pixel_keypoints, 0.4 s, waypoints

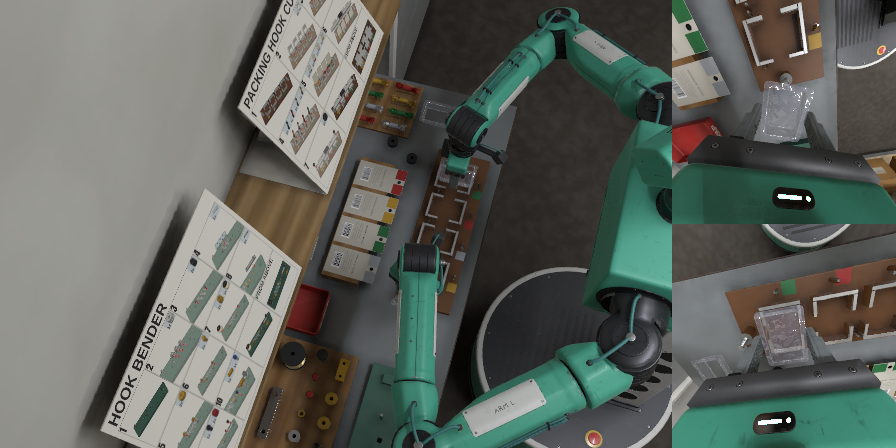R 293 -127 1906, 4 41 91, -31 87 -38, 63. L 172 159 1741, 4 41 91, 75 59 -30, 63. Base. Camera 1755, -4 -41 -91

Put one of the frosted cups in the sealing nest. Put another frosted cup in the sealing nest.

R624385503622403502615442504 L583559503590609502571568504 B500500500
